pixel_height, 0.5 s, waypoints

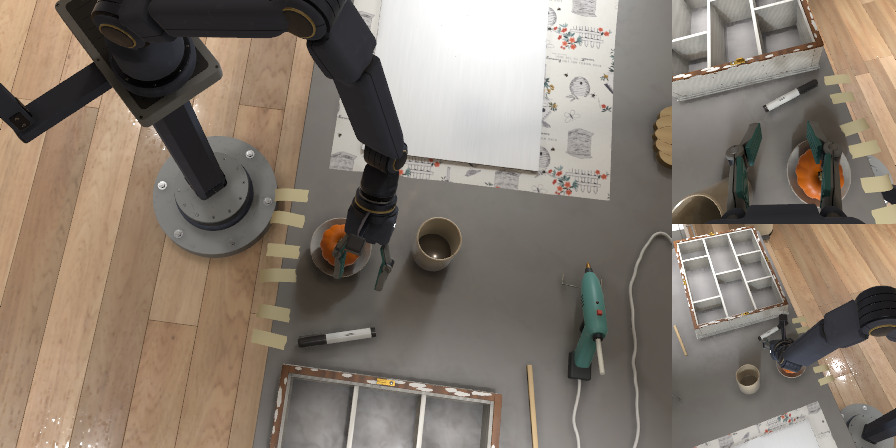R 35 1146 235, -15 75 -64, -95 7 30, 58. Camera 1255, 0 96 27, 100 0 0

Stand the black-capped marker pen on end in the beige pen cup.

R367301096515566494487
